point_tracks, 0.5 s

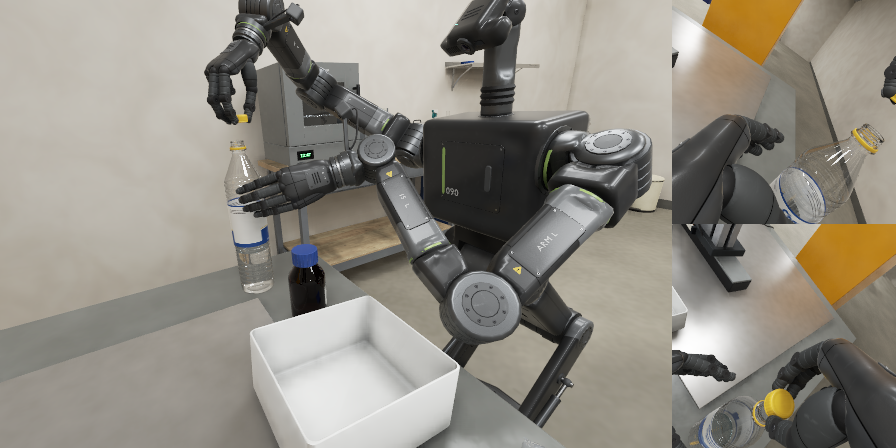R -184 -206 615, 4 94 35, -56 31 -77, 22, tips 15 30 124, 24 67 125, 6 67 124, -10 43 56, -22 42 51. L -138 -74 634, -77 14 62, 56 -31 77, 96, tips 15 12 123, 21 -105 124, 4 -106 125, -13 -107 122, -28 -104 102. Camera 384, -5 -94 -35
0: (229.1, 44.6, 0.573)
1: (247.4, 114.8, 0.631)
2: (230.0, 115.9, 0.599)
3: (0.015, 0.030, 0.124)
4: (0.024, 0.067, 0.125)
5: (0.006, 0.067, 0.124)
6: (-0.010, 0.043, 0.056)
7: (-0.022, 0.042, 0.051)
10: (309.1, 171.1, 0.559)
11: (285.4, 179.5, 0.678)
12: (242.3, 192.6, 0.589)
13: (0.015, 0.012, 0.123)
14: (0.021, -0.105, 0.124)
15: (0.004, -0.106, 0.125)
16: (-0.013, -0.107, 0.122)
17: (-0.028, -0.104, 0.102)

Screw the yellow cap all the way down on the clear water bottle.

0: (229.1, 44.7, 0.573)
1: (244.4, 115.1, 0.625)
2: (233.2, 115.9, 0.604)
3: (0.020, 0.067, 0.105)
4: (0.020, 0.045, 0.117)
5: (0.005, 0.048, 0.116)
7: (-0.021, 0.041, 0.052)
10: (291.0, 176.2, 0.578)
11: (269.8, 183.9, 0.694)
12: (228.8, 196.4, 0.611)
13: (0.015, 0.005, 0.124)
14: (0.021, -0.100, 0.125)
15: (0.004, -0.101, 0.125)
16: (-0.013, -0.102, 0.122)
17: (-0.028, -0.101, 0.104)
